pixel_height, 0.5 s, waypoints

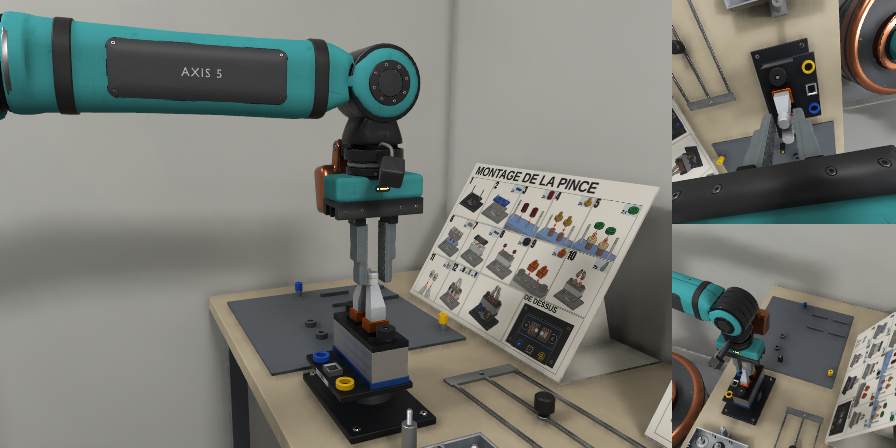R 44 189 646, 0 100 0, -92 0 -38, 22. Camera 364, 0 19 98, 100 1 0

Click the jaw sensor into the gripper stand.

R368248200500501500499
